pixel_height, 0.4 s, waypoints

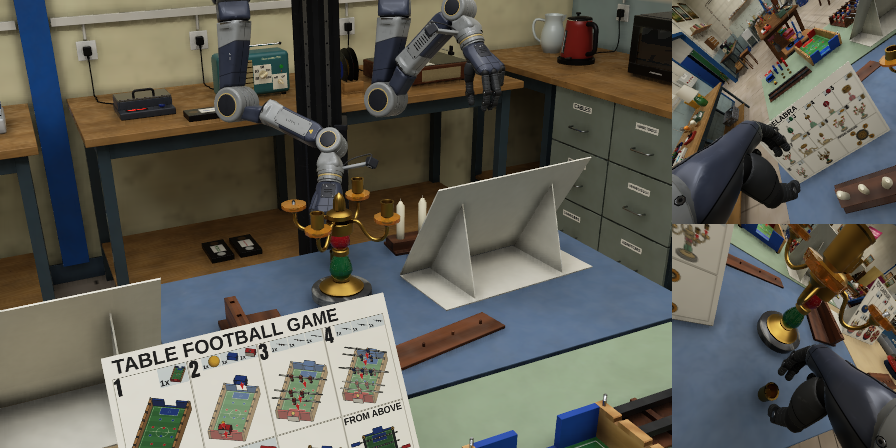R -25 746 1676, 0 100 0, -13 0 -99, 43, tips 15 17 124, 24 76 125, 7 76 125, -10 41 66, -21 39 59. L 332 444 1783, 0 100 0, -46 0 89, 44, tips 15 -17 124, 24 -76 125, 6 -76 125, -10 -40 66, -22 -39 60. Base. Camera 811, -1 39 92, 100 3 0

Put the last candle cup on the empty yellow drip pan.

R335253026500500500499t499500500r500500500l501500499 L478101367t501501500i500500500m500500500r500500500l500500500 B500500500
